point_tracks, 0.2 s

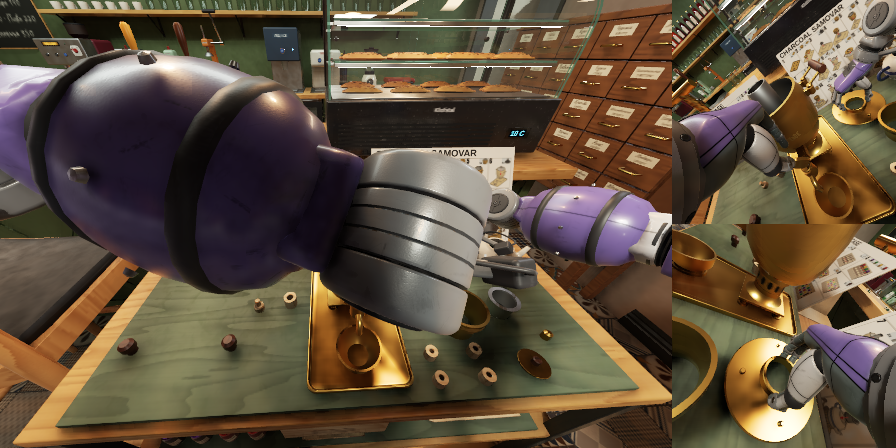R 232 113 581, 0 80 61, -94 -20 27, 57, tips 15 11 124, 24 84 125, 6 83 125, -10 41 64. L 36 74 325, -3 71 70, 6 70 -71, 8, tips 15 -31 124, 16 -63 126, 7 -44 74, -10 -41 66. Base. Head -8 37. Camera 479, 0 -80 -60
0: (437.2, 230.7, 0.509)
1: (440.3, 270.4, 0.571)
2: (409.2, 262.8, 0.592)
3: (0.015, 0.011, 0.124)
4: (0.024, 0.084, 0.125)
5: (0.006, 0.083, 0.125)
6: (-0.010, 0.041, 0.064)
10: (371.8, 212.1, 0.241)
11: (361.4, 282.3, 0.316)
12: (358.7, 265.8, 0.335)
13: (0.015, -0.031, 0.124)
14: (0.016, -0.063, 0.126)
15: (0.007, -0.044, 0.074)
16: (-0.010, -0.041, 0.066)
base: (0.000, 0.000, 0.000)
head: (-0.139, 0.647)

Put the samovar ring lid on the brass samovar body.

0: (436.6, 231.2, 0.510)
1: (436.6, 269.9, 0.574)
2: (411.9, 264.0, 0.591)
3: (0.018, 0.049, 0.115)
4: (0.023, 0.063, 0.122)
5: (0.006, 0.065, 0.121)
6: (-0.010, 0.041, 0.062)
10: (369.6, 202.0, 0.236)
11: (359.7, 276.4, 0.309)
12: (357.3, 260.1, 0.329)
15: (0.006, -0.044, 0.074)
16: (-0.010, -0.040, 0.065)
